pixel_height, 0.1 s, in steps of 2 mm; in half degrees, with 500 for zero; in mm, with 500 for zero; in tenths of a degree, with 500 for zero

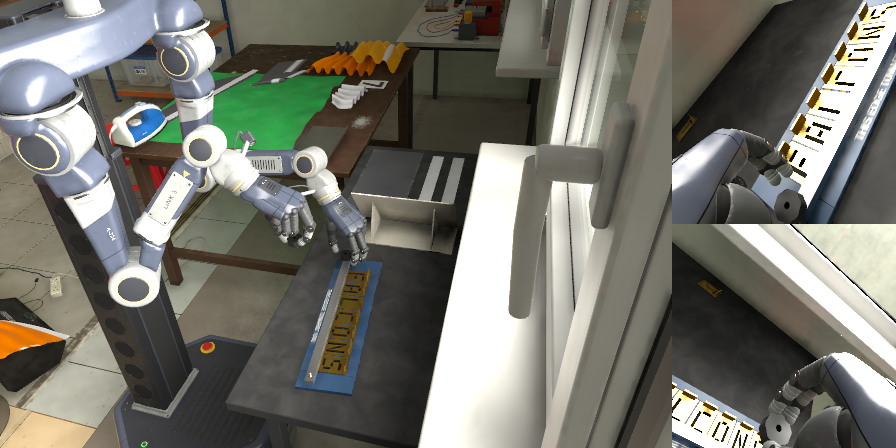R -124 610 838, 12 99 -3, 95 -12 -27, 21, tips 15 27 124, 24 63 126, 7 63 125, -10 43 56, -22 42 51. L -36 815 1038, -1 100 0, -72 -1 69, 52, tips 15 -13 124, 23 -80 126, 7 -80 126, -10 -41 66, -21 -39 60. Base. Camera 1579, -4 57 82, 100 7 0

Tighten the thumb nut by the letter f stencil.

R294236484500500500485t501512497i499494498m499496498r500500500l501500500 L345253382501459500501t500500500i500500500m500500500r500500499l500500500 B500500500
